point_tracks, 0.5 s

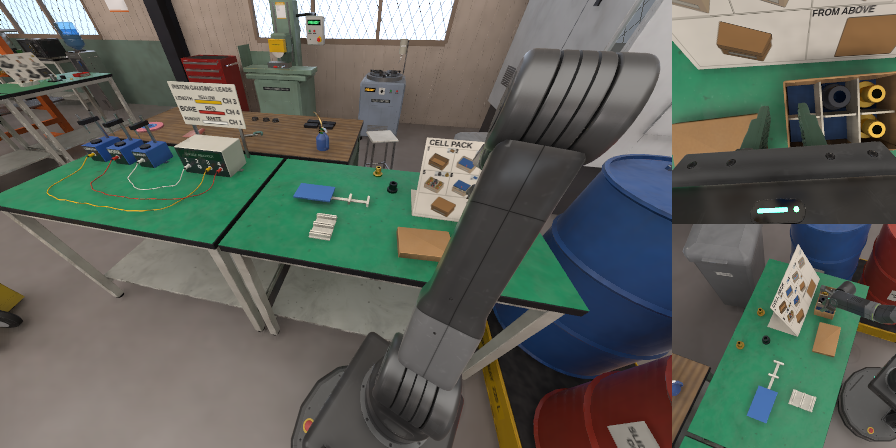R 457 -41 745, 7 41 91, 98 13 -14, 32. Base. Camera 602, 0 -73 -68
0: (493.1, 191.2, 0.636)
1: (464.2, 209.8, 0.748)
2: (481.1, 211.7, 0.741)
base: (0.000, 0.000, 0.000)

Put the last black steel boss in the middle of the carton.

0: (492.7, 191.2, 0.636)
1: (463.9, 209.7, 0.749)
2: (480.7, 211.5, 0.742)
base: (-0.030, 0.143, 0.000)
